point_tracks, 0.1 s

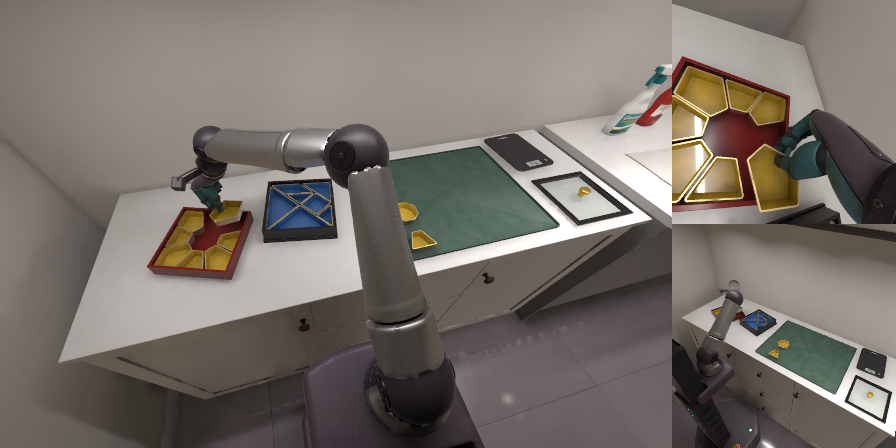R -340 -46 760, 16 69 71, -88 -23 42, 0, tips 15 40 124, 23 52 126, 7 53 125, -10 43 56, -22 41 51. Base. Camera 651, 0 -63 -77
0: (194.0, 172.6, 0.675)
1: (219.0, 207.6, 0.756)
2: (214.2, 206.2, 0.764)
3: (0.015, 0.040, 0.124)
4: (0.023, 0.052, 0.126)
5: (0.007, 0.053, 0.125)
6: (-0.010, 0.043, 0.056)
7: (-0.022, 0.041, 0.051)
base: (0.000, 0.000, 0.000)

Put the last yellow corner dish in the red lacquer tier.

0: (197.8, 179.1, 0.695)
1: (221.1, 213.4, 0.773)
2: (216.6, 211.8, 0.782)
3: (0.018, 0.062, 0.114)
4: (0.021, 0.041, 0.121)
5: (0.005, 0.043, 0.120)
6: (-0.010, 0.042, 0.056)
7: (-0.021, 0.041, 0.052)
